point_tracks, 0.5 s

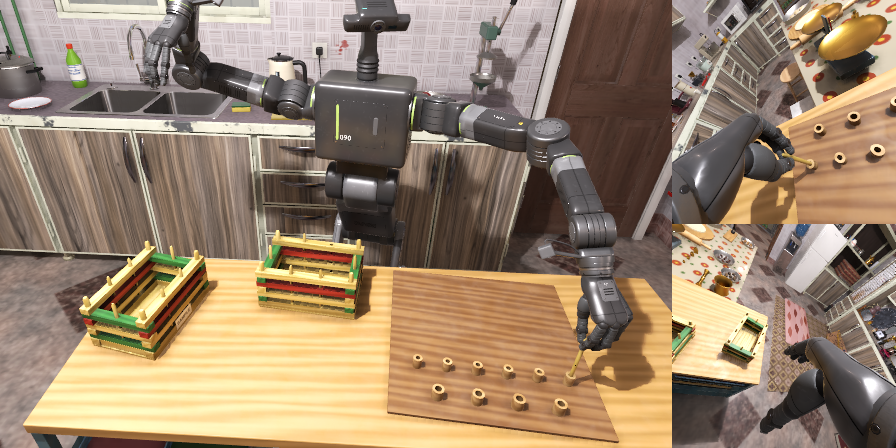R -401 -377 1140, -1 84 54, -39 49 -78, 96, tips 15 -12 123, 21 106 124, 4 106 125, -13 107 122, -28 104 102. L 499 235 902, -2 84 54, -15 -54 83, 0, tips 15 -38 125, 24 -54 125, 6 -52 126, -10 -40 66, -21 -39 59. Base. Camera 806, 2 -84 -54
0: (167.6, 22.4, 1.075)
1: (191.1, 68.6, 1.185)
2: (160.5, 79.3, 1.094)
3: (0.015, -0.012, 0.123)
4: (0.021, 0.106, 0.124)
5: (0.004, 0.106, 0.125)
6: (-0.013, 0.107, 0.122)
7: (-0.028, 0.104, 0.102)
10: (605.2, 295.1, 0.838)
11: (581.5, 336.7, 0.911)
12: (587.7, 344.3, 0.894)
13: (0.015, -0.038, 0.125)
14: (0.024, -0.054, 0.125)
15: (0.006, -0.052, 0.126)
16: (-0.010, -0.040, 0.066)
17: (-0.021, -0.039, 0.059)
base: (0.000, 0.000, 0.000)

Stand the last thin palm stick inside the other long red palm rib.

0: (167.5, 22.3, 1.075)
1: (191.1, 68.6, 1.185)
2: (160.5, 79.3, 1.095)
10: (608.5, 289.0, 0.829)
11: (584.3, 331.4, 0.902)
12: (590.5, 338.9, 0.885)
13: (0.015, -0.039, 0.124)
15: (0.006, -0.051, 0.126)
16: (-0.010, -0.040, 0.065)
